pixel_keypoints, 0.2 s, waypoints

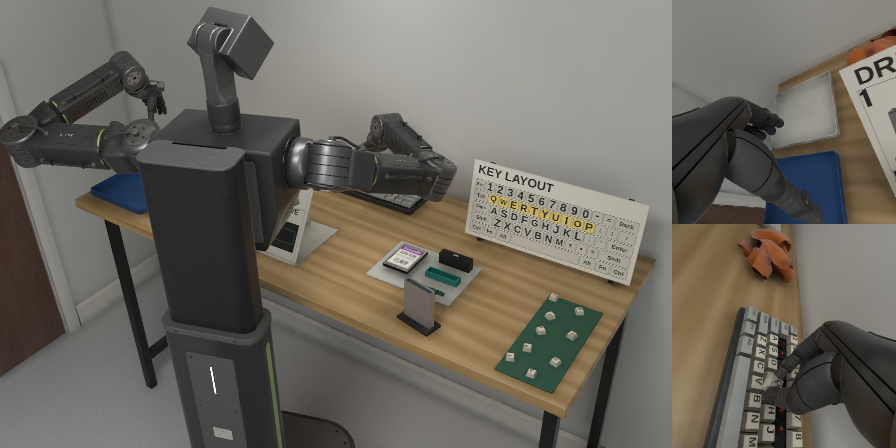R 83 -146 2113, 4 85 53, -50 -44 75, 4, tips 13 28 105, 13 51 106, 5 37 60, -8 34 54, -18 33 48. L -478 -282 1988, 4 84 54, -12 54 -83, 81, tips 13 10 103, 18 -89 104, 3 -90 105, -11 -90 102, -24 -88 86. Base. Camera 1096, -5 -84 -54

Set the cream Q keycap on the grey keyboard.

R511356530514412532510411528t500503500i500496499m500499501r500500500l500500500 L313278500 B500500500
